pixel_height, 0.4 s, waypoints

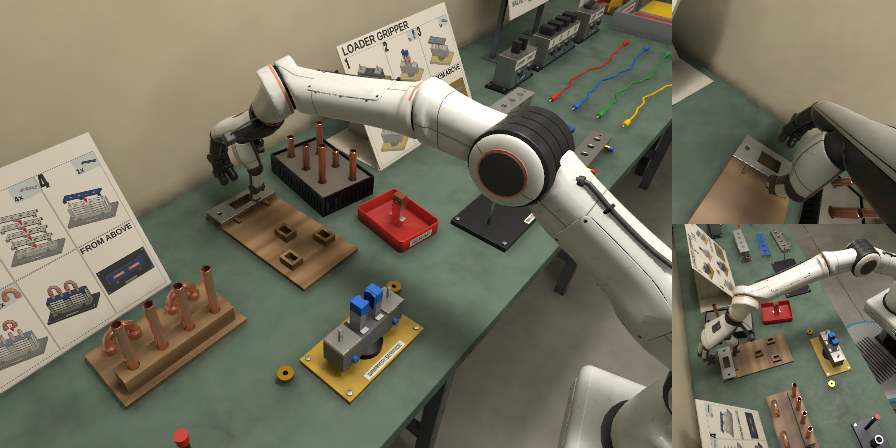R -193 653 874, 0 100 0, -73 0 69, 66, tips 21 23 177, 33 110 178, 9 110 178, -14 57 94, -31 56 85. Base. Camera 724, 1 66 75, 100 -1 0

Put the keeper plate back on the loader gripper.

R243197033500500500499t500500500i500500500m501500500r500500501l500500501 B500500500
